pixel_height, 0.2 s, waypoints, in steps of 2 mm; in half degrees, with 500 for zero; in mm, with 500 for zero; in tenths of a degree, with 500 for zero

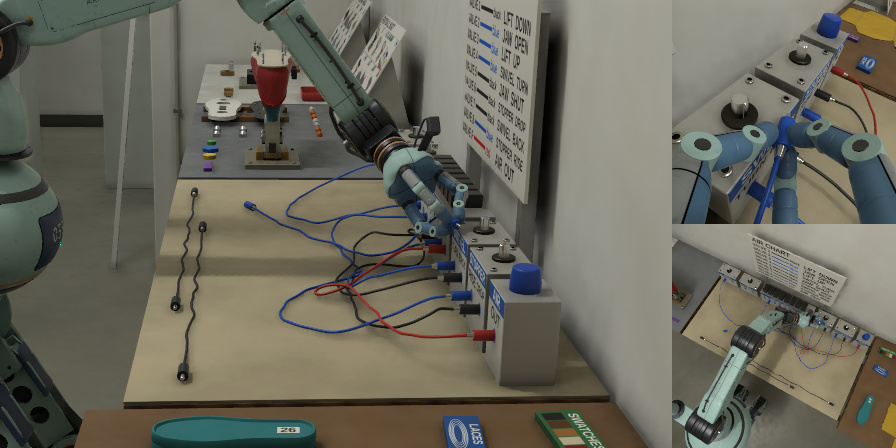R 172 438 1560, 45 37 -81, -89 30 -35, 9, tips 0 -13 146, 10 6 145, -10 7 146. Base. Camera 1344, 1 28 96, 100 -2 0

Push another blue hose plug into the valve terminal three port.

R435212456495491503491t501514493i480489486m516491490 B500500500
